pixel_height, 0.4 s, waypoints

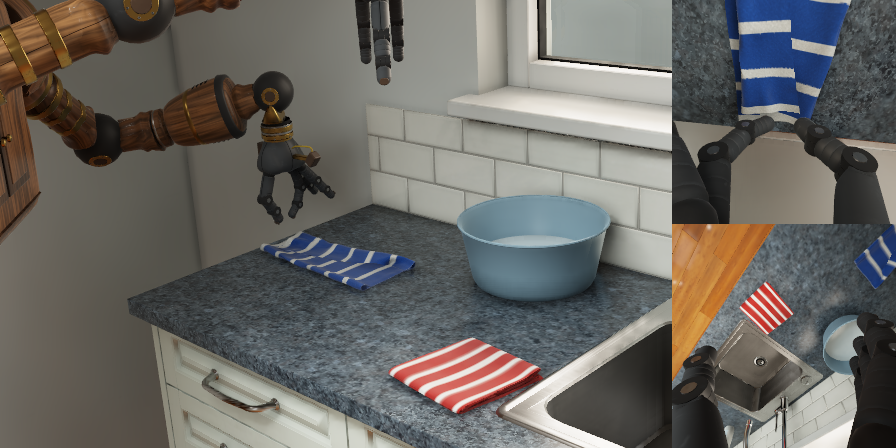R 43 273 1404, 0 100 0, 3 0 100, 126, tips 0 -75 145, 23 74 147, 0 74 147, -23 74 147. L -146 640 1881, 0 100 0, -69 0 -72, 18, tips 0 19 145, 23 -103 129, 0 -17 147, -23 -103 129. Camera 718, -3 34 94, 100 8 0

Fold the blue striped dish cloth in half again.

R381060445500500500500 L281226054503473497482t500487496i500503502m500518494r500504503
